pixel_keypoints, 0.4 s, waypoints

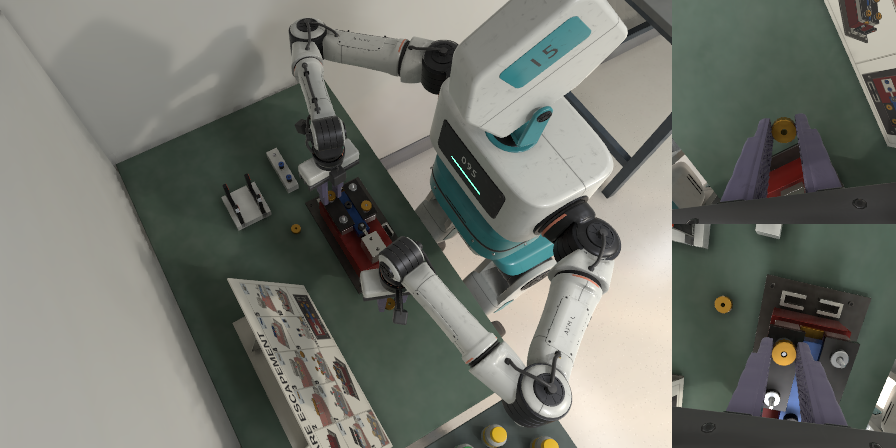R -13 -69 1325, 1 42 91, 84 -50 22, 25. L 114 170 1178, 1 43 90, -99 14 -5, 25. Base. Camera 2118, -1 -42 -91

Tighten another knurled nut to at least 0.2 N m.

R492417500483464499504447501 L557590500548619500556616499 B500500500
